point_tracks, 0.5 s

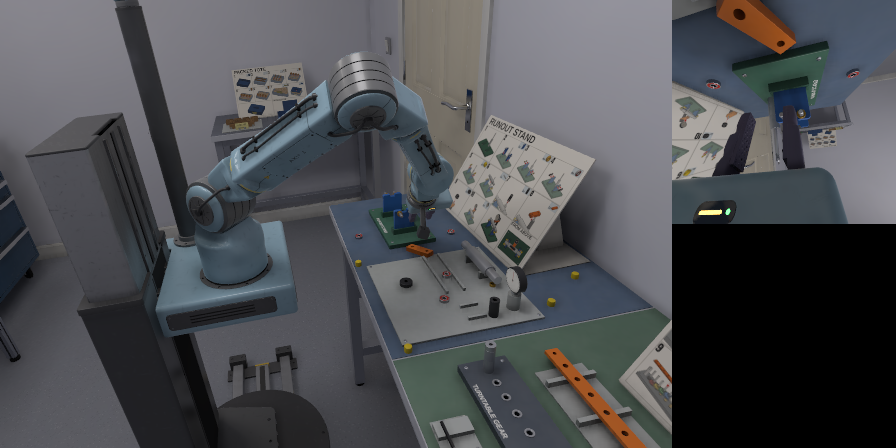R 200 -18 1126, -3 49 87, -98 16 -12, 34. Base. Camera 611, -8 -88 -46
0: (422.4, 190.1, 1.021)
1: (423.1, 214.4, 1.129)
2: (403.0, 217.7, 1.123)
base: (0.000, 0.000, 0.000)

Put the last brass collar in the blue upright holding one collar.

0: (463.5, 188.1, 0.969)
1: (468.5, 229.7, 1.042)
2: (447.0, 233.5, 1.036)
